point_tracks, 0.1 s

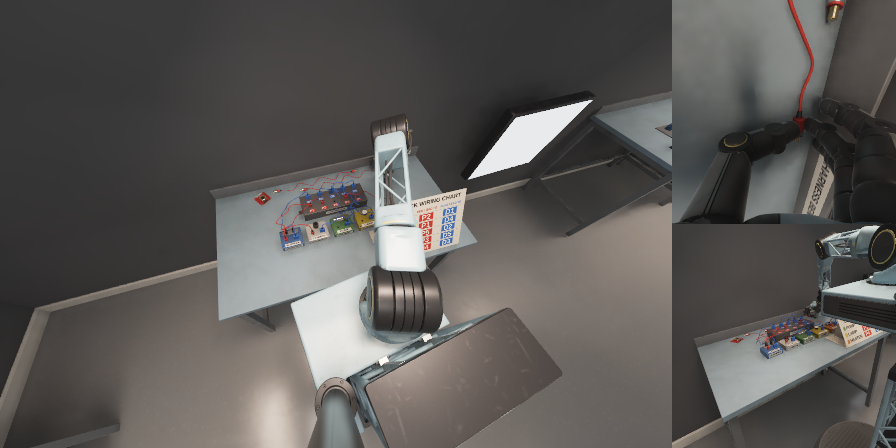R 272 -337 1424, -20 2 98, -31 -95 -4, 5, tips 0 8 164, 30 55 178, 0 37 181, -30 55 178. Camera 1886, 0 -53 -85
0: (385.6, 164.8, 1.306)
1: (378.3, 171.9, 1.424)
2: (377.1, 168.0, 1.423)
3: (0.000, 0.008, 0.164)
4: (0.030, 0.055, 0.178)
5: (0.000, 0.037, 0.181)
6: (-0.030, 0.055, 0.178)

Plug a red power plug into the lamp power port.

0: (385.7, 164.7, 1.305)
1: (378.3, 171.5, 1.423)
2: (377.3, 168.4, 1.422)
3: (0.000, 0.009, 0.164)
4: (0.030, 0.054, 0.178)
5: (0.000, 0.028, 0.180)
